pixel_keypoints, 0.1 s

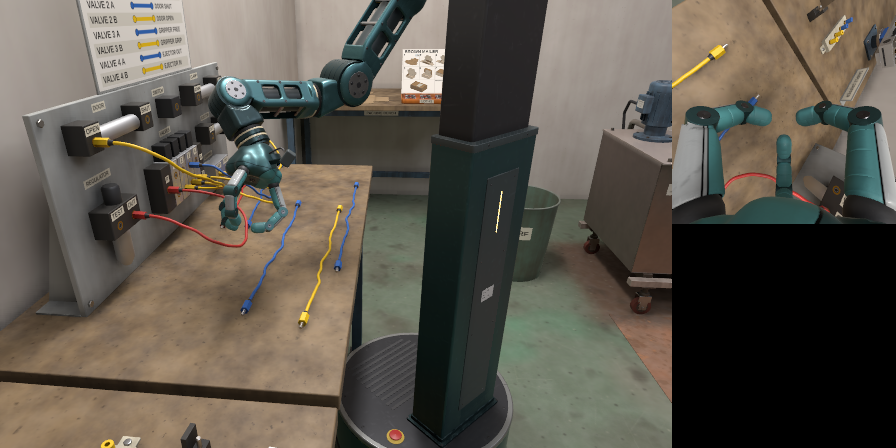R -165 10 797, -16 95 -26, -94 -23 -25, 31, tips 0 -24 136, 21 12 136, -21 12 136. Base. Camera 1290, -2 -91 -42

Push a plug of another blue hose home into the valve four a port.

R419416502421516503389505502t500500501i500500500m501500500 B500500500
